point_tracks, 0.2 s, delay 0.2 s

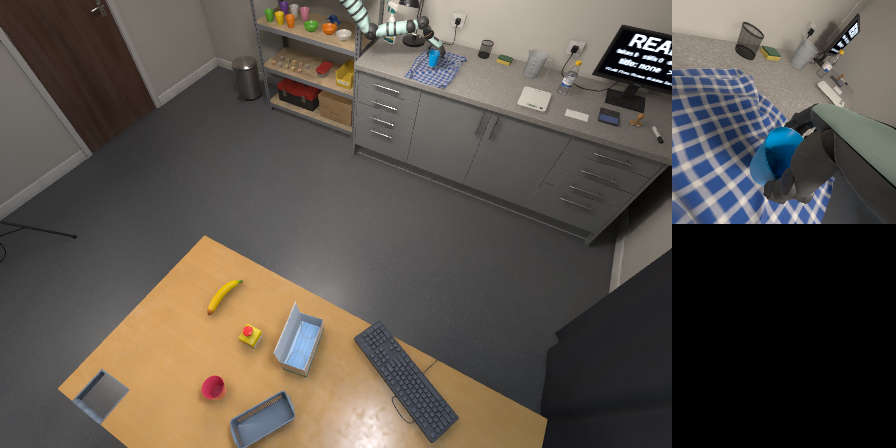R 656 -1125 2412, 0 60 80, 98 15 -11, 66, tips 15 8 124, 24 89 125, 5 90 125, -14 83 122, -36 84 110. Base. Camera 1442, 0 -59 -80
0: (437.3, 36.3, 2.316)
1: (426.7, 53.9, 2.417)
2: (439.8, 55.1, 2.408)
3: (0.015, 0.008, 0.124)
4: (0.024, 0.089, 0.125)
5: (0.005, 0.090, 0.125)
6: (-0.014, 0.083, 0.122)
7: (-0.036, 0.084, 0.110)
base: (0.000, 0.000, 0.000)

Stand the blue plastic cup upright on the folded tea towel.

0: (433.2, 35.9, 2.368)
1: (424.2, 53.4, 2.466)
2: (434.7, 54.0, 2.462)
3: (0.015, 0.014, 0.124)
4: (0.024, 0.085, 0.125)
5: (0.005, 0.088, 0.125)
